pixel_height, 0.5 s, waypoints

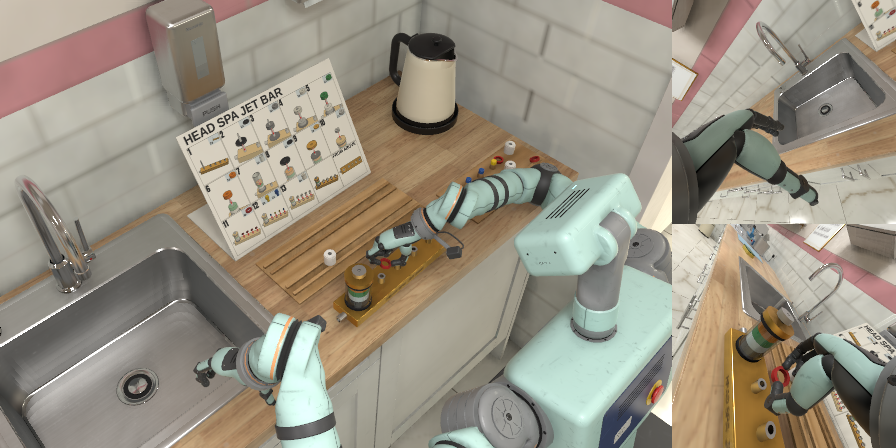R 86 1044 857, -24 97 -3, -97 -24 -8, 12, tips 14 20 90, 15 53 92, 5 37 59. L -148 846 469, -1 100 0, 93 1 -38, 81, tips 13 10 103, 18 -89 104, 3 -90 105. Base. Camera 1118, -1 73 68, 100 1 0

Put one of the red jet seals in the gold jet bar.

R379270059500500500499t500500500i500498499m500500501 L238386272 B500500500
